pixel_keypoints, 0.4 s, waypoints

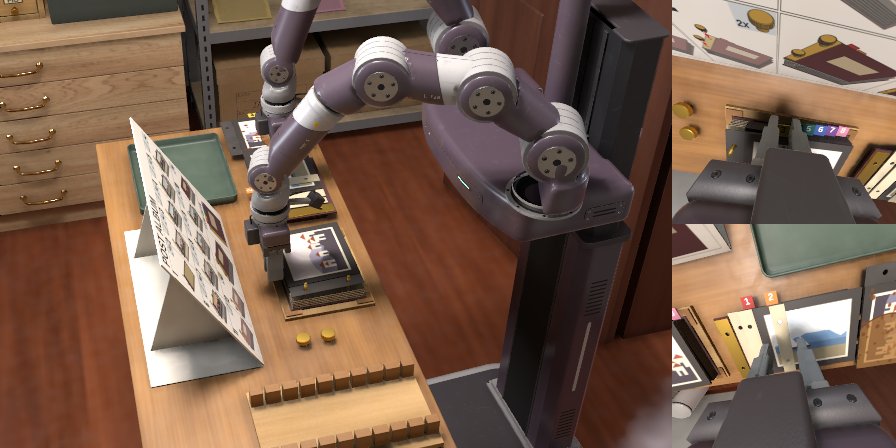R -113 -128 2039, -1 78 63, -26 -61 75, 36. L -115 83 1837, 0 78 63, -26 -61 75, 18. Base. Camera 2129, 2 -78 -63

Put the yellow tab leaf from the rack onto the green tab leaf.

R442331500447417500441394500 L435492501435555504441582499 B500500500
